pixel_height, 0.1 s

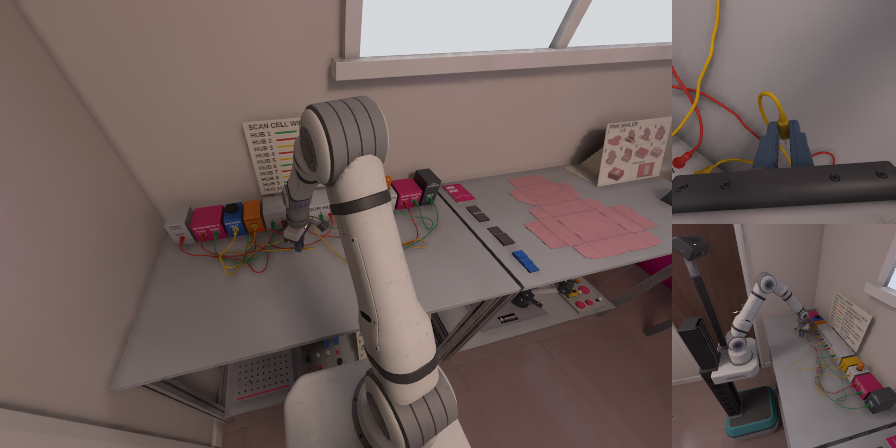R -125 631 535, -7 100 2, -32 0 -95, 11. Base. Camera 727, 0 70 72, 100 0 0

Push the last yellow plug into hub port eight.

R308239095501531502489
